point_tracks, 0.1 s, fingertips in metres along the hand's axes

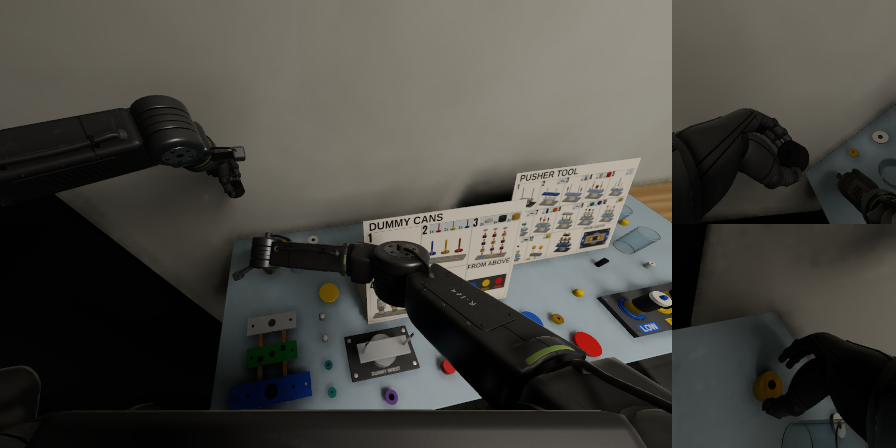R -217 118 690, 0 64 77, -50 -66 55, 51, tips 12 7 104, 20 71 105, 5 71 105, -9 33 56, -18 33 50. L -231 -87 503, 0 64 77, 17 76 -63, 31, tips 12 -16 104, 20 -60 105, 6 -60 105, -9 -36 47, -18 -35 43. Base. Head 0 50. Camera 651, 0 -64 -77
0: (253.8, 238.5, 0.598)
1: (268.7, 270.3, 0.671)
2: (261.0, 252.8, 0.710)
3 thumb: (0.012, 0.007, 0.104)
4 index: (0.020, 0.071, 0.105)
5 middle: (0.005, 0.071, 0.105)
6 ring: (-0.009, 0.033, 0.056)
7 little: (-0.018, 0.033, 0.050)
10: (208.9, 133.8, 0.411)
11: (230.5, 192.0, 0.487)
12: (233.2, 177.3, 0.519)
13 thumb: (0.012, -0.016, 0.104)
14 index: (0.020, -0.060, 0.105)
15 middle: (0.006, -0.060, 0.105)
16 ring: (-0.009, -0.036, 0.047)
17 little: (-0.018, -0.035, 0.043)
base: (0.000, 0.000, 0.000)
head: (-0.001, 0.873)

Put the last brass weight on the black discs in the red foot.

0: (254.7, 238.4, 0.598)
1: (269.5, 270.3, 0.671)
2: (261.8, 252.7, 0.710)
6 ring: (-0.009, 0.034, 0.055)
10: (209.7, 134.0, 0.410)
11: (231.6, 189.9, 0.491)
12: (233.5, 179.5, 0.514)
13 thumb: (0.014, -0.031, 0.102)
14 index: (0.019, -0.052, 0.103)
15 middle: (0.005, -0.053, 0.103)
17 little: (-0.018, -0.034, 0.044)
